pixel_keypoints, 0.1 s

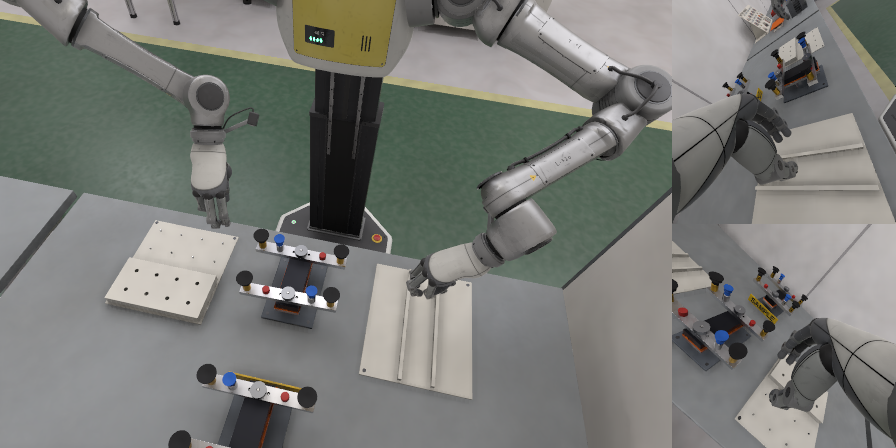R -241 -33 849, -5 60 80, 1 80 -60, 50, tips 13 17 134, 26 83 135, 7 84 135, -11 43 71. L 200 129 823, -6 60 80, 98 -11 15, 40, tips 14 -23 134, 26 -79 135, 7 -79 135, -11 -43 71. Base. Camera 860, 5 -60 -80

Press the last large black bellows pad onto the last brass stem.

R361410507376453504370486509t500500500i500499500r500500500 L610545500607588500580593500t500500500i500500500m500500500r500500500 B500500500
